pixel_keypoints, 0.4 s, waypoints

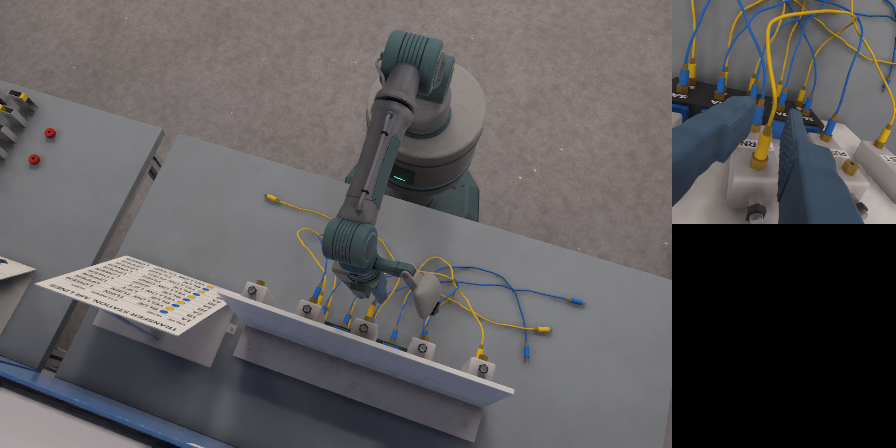R 88 143 1200, 26 45 85, 90 19 -38, 26. Base. Camera 1437, -5 -37 -93

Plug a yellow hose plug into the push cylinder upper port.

R552534489552567490575570491 B500500500
